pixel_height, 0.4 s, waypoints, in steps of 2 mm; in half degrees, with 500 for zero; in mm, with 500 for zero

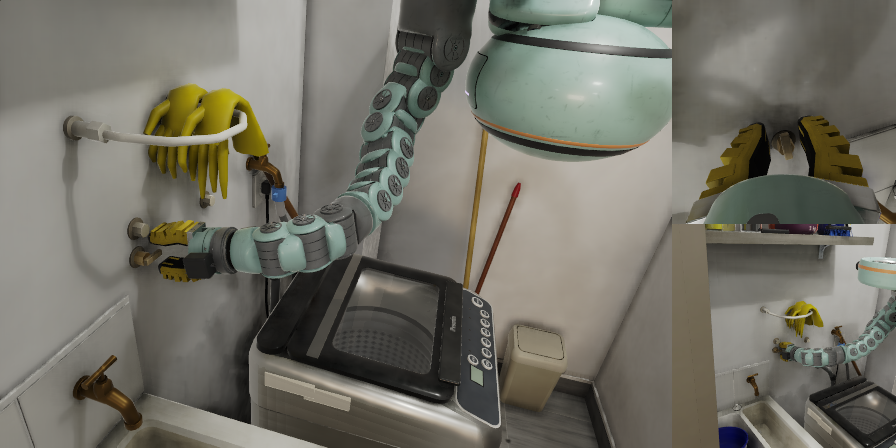R -235 369 591, -94 23 24, 22 97 -7, 32. Camera 1473, 4 46 89, 100 -8 0

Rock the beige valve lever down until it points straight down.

R161249551501501498494
